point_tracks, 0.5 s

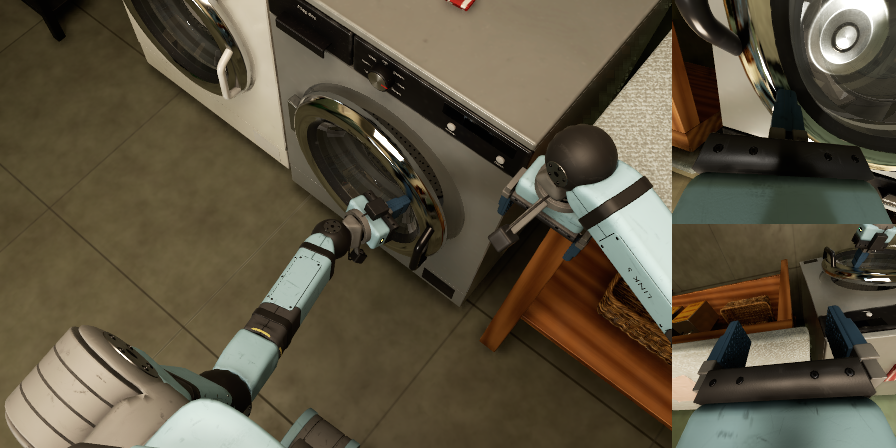R 276 -1 958, 1 42 91, -76 -58 28, 94. L 130 -37 1416, 80 -38 45, -56 -75 35, 0. Camera 1836, -1 -42 -91
0: (566.3, 180.0, 0.849)
1: (577.1, 247.7, 0.942)
2: (505.6, 198.1, 0.974)
10: (352.4, 227.6, 1.361)
11: (397.5, 200.5, 1.419)
12: (403.4, 208.0, 1.412)

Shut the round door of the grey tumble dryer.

0: (566.3, 179.8, 0.849)
1: (577.1, 247.5, 0.942)
2: (505.5, 197.9, 0.974)
10: (361.0, 224.1, 1.363)
11: (404.1, 195.7, 1.423)
12: (410.4, 203.0, 1.416)
